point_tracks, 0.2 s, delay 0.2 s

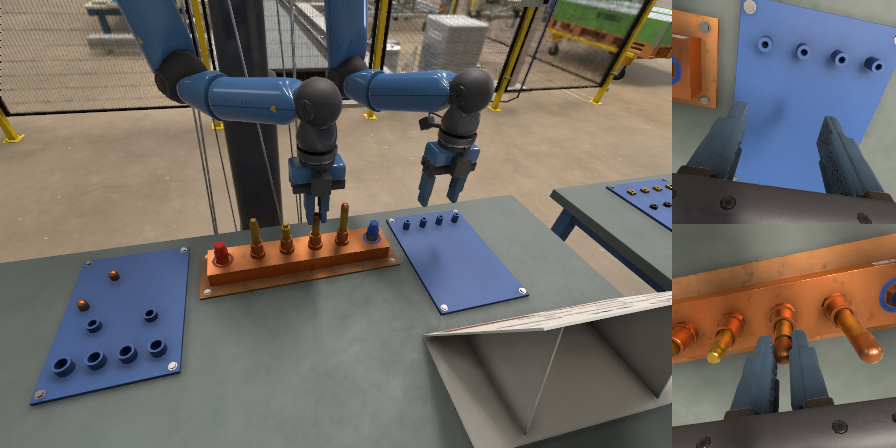R -39 -17 662, -5 76 65, 96 -13 23, 15. L 220 -58 721, -5 76 65, 96 -13 23, 60. Base. Camera 539, 5 -76 -65
0: (316.0, 161.1, 0.584)
1: (306.4, 215.5, 0.658)
2: (323.7, 213.2, 0.666)
10: (452.5, 145.3, 0.644)
11: (453.4, 193.9, 0.731)
12: (420.3, 198.2, 0.712)
base: (0.000, 0.000, 0.000)

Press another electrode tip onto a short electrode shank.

0: (315.8, 169.3, 0.595)
1: (308.5, 221.5, 0.670)
2: (321.2, 219.8, 0.676)
10: (452.6, 145.5, 0.644)
11: (453.5, 194.0, 0.731)
12: (420.4, 198.3, 0.712)
